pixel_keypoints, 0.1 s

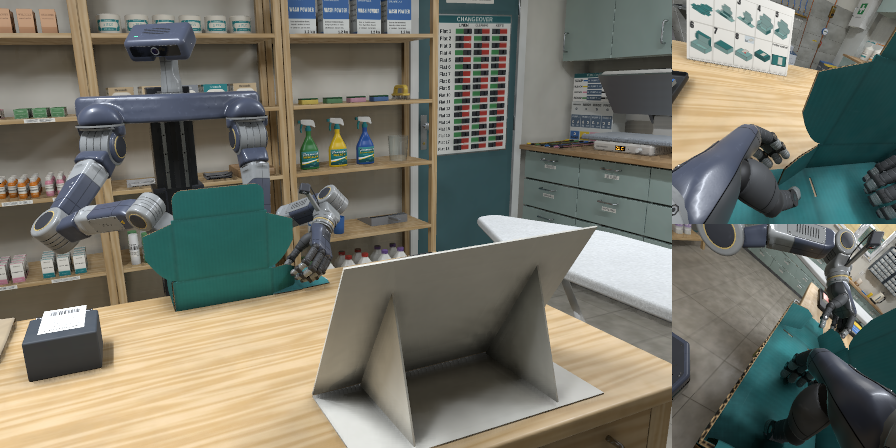R -322 155 1338, 4 97 25, 92 -13 36, 61, tips 15 8 125, 21 84 125, 4 84 125, -13 85 122, -27 87 109. L -108 109 1350, -68 72 -12, -46 -29 84, 40, tips 15 -19 124, 21 -74 125, 4 -75 126, -12 -75 121, -28 -77 109. Base. Camera 1347, -3 -97 -25

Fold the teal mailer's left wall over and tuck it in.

R364528503354603504384594502t500501500i500500500m500500500r500500500l500500500 L482509517444553519455568515t500500500i500500500r500500500l500500500 B500500500
